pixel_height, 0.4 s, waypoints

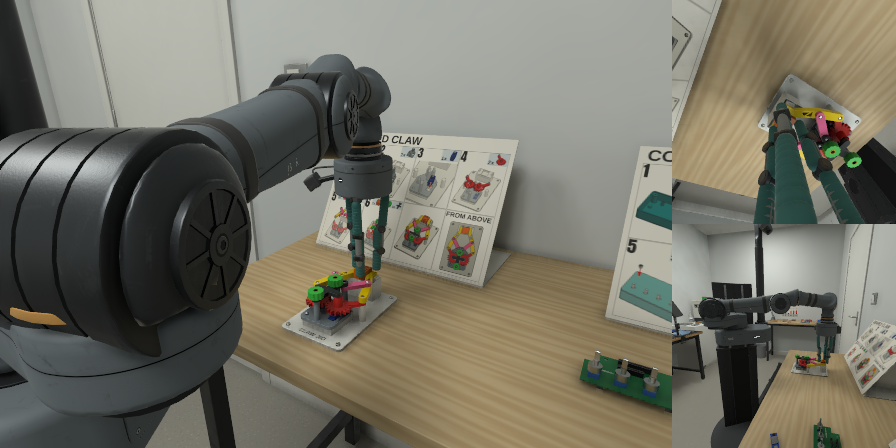R 40 330 696, 0 100 0, 62 0 -78, 30. Base. Camera 399, -1 34 94, 100 4 0

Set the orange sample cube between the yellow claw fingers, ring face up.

R363259076500500500509 B500500500
